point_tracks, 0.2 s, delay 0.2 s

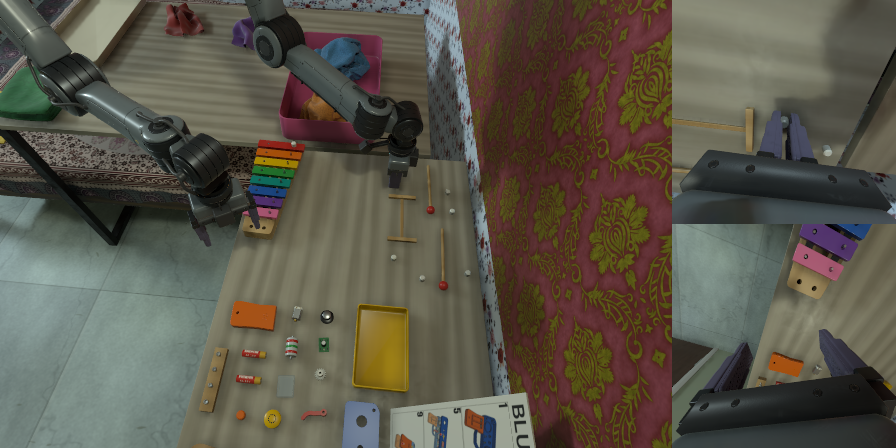R -218 11 798, 0 55 84, 91 -34 22, 94. L 158 -117 1037, 1 55 83, 15 -82 55, 12. Base. Camera 1618, 0 -55 -84
0: (214.8, 193.1, 0.698)
1: (203.1, 238.1, 0.785)
2: (256.4, 219.1, 0.811)
10: (399.4, 148.2, 0.937)
11: (393.9, 175.5, 1.046)
12: (393.1, 184.5, 1.028)
base: (0.000, 0.000, 0.000)

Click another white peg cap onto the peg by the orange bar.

0: (214.8, 193.1, 0.698)
1: (203.1, 238.1, 0.785)
2: (256.4, 219.2, 0.811)
10: (399.3, 142.4, 0.922)
11: (393.6, 172.4, 1.028)
12: (393.2, 178.0, 1.017)
